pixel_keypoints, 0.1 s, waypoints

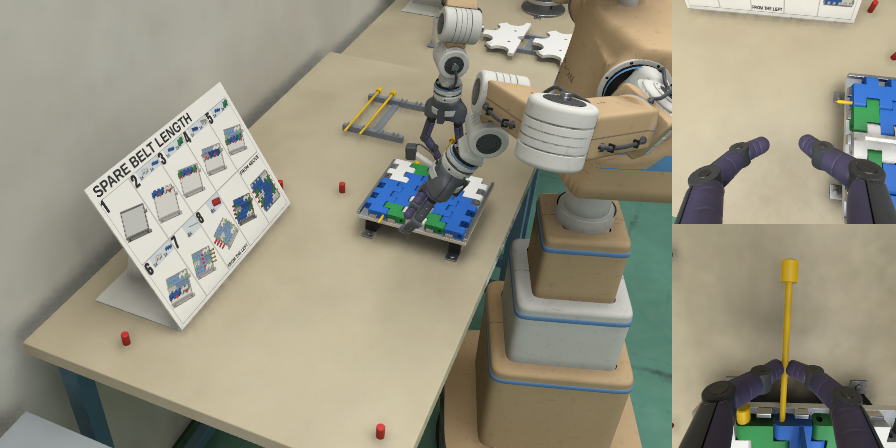R 236 -154 1680, 1 79 61, 91 25 -33, 0, tips 0 -8 145, 0 9 146. L 130 -7 1358, -48 61 63, 25 -59 76, 28, tips 0 22 146, 0 -22 146. Base. Camera 1830, 0 -79 -61

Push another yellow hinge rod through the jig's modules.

R607328497598397497607400497t500514493i500476487 L608429500572481501568506498t500500500i500500500 B500500500
